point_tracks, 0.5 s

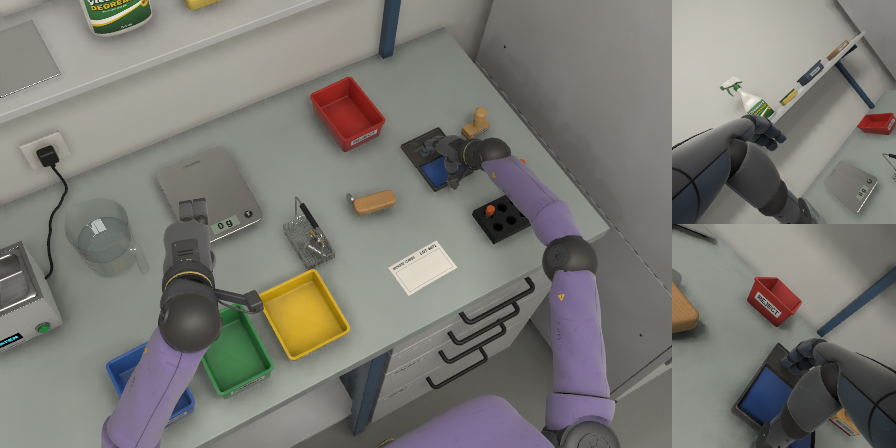R 236 -128 1639, -6 44 89, -51 -79 36, 83, tips 17 -11 104, 26 92 107, 7 92 107. L -195 27 1047, -12 5 99, 17 99 -3, 83, tips 16 11 104, 26 -92 107, 7 -92 107. Camera 1393, 4 -49 -87
0: (450.9, 136.7, 1.532)
1: (452.9, 183.6, 1.621)
2: (427.4, 149.0, 1.657)
3: (0.017, -0.011, 0.104)
4: (0.026, 0.092, 0.107)
5: (0.007, 0.092, 0.107)
10: (193.7, 239.1, 0.928)
11: (205.2, 276.9, 1.046)
12: (193.5, 206.4, 1.049)
13: (0.016, 0.011, 0.104)
14: (0.026, -0.092, 0.107)
15: (0.007, -0.092, 0.107)

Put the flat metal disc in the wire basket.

0: (454.7, 126.6, 1.496)
1: (456.7, 175.1, 1.585)
2: (430.5, 140.0, 1.622)
3: (0.017, -0.011, 0.105)
4: (0.026, 0.093, 0.106)
5: (0.007, 0.092, 0.106)
10: (193.5, 239.2, 0.928)
11: (205.1, 276.9, 1.046)
12: (193.4, 206.4, 1.049)
13: (0.017, 0.011, 0.104)
